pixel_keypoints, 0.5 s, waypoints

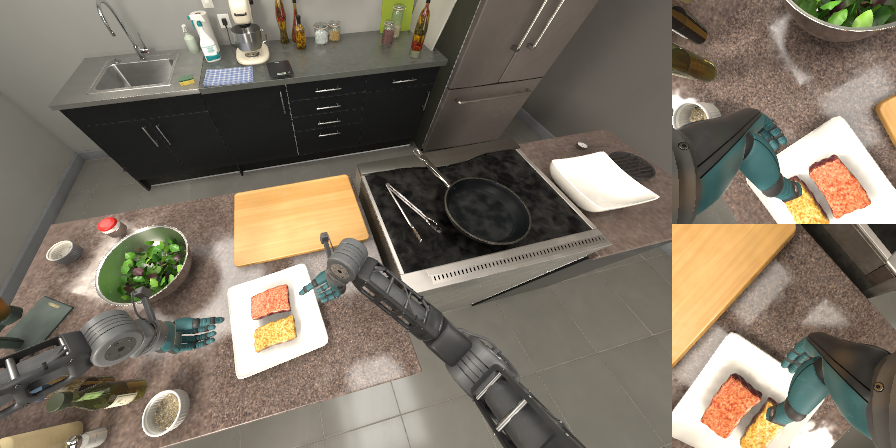R -68 198 654, -75 55 36, 56 24 80, 63, tips 15 8 124, 21 86 125, 4 86 125, -12 86 122. L -330 274 606, 74 10 66, 58 -59 -57, 62, tips 15 -8 125, 21 -85 126, 4 -86 125, -12 -86 122. Base. Head -3 58. Camera 763, 0 -52 -85

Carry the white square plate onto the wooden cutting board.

R507574529468602529485602526t500500500i500500500m500501500r500500500 L330668539387645534379659533t500500500i500500500m500501500r500500500 B500500500
